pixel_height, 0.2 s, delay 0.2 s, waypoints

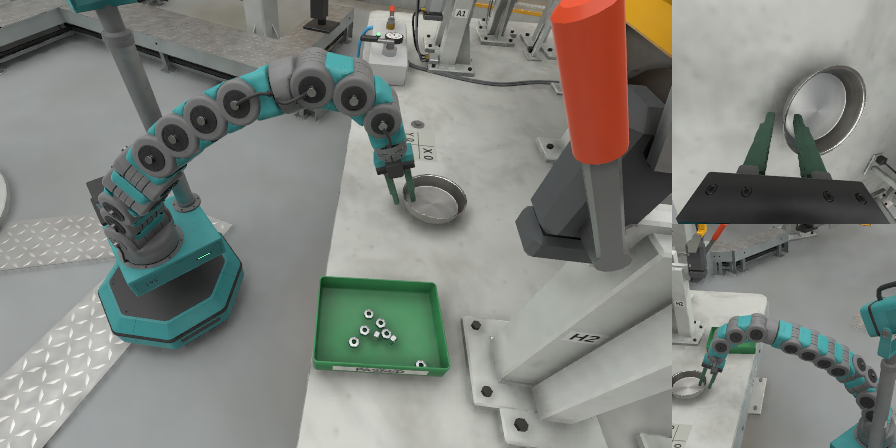R 183 549 568, 36 93 -3, 93 -36 -7, 27. Camera 579, 3 75 66, 100 -4 0

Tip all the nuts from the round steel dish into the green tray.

R399178086500500499500
